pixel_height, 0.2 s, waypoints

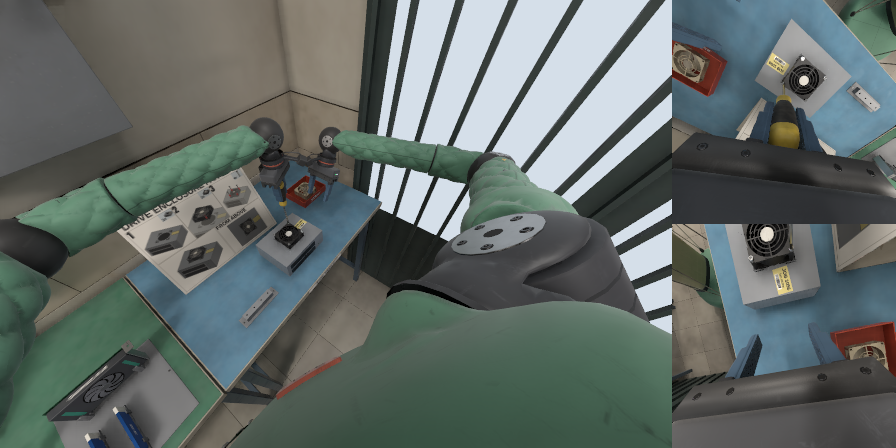R -69 605 650, -26 91 -34, -81 -1 58, 66. L -181 514 553, 0 100 1, -22 1 -98, 29. Base. Head -38 50. Camera 769, 0 77 64, 100 0 0

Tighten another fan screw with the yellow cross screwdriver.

R317193164 L280194252500538499471 B500500500
